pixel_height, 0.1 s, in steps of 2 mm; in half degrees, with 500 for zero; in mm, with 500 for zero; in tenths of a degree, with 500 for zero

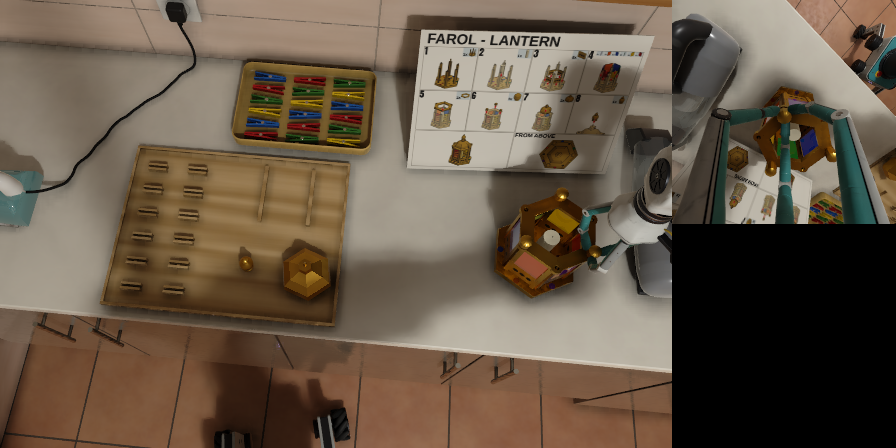R 445 979 326, -1 100 -1, -100 -1 -6, 15, tips 0 -13 197, 12 6 199, -11 9 198. Base. Camera 2041, 0 93 36, 100 0 0

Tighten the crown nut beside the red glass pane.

R594252531500519500528t500529488i455486477m537468475 B500500500
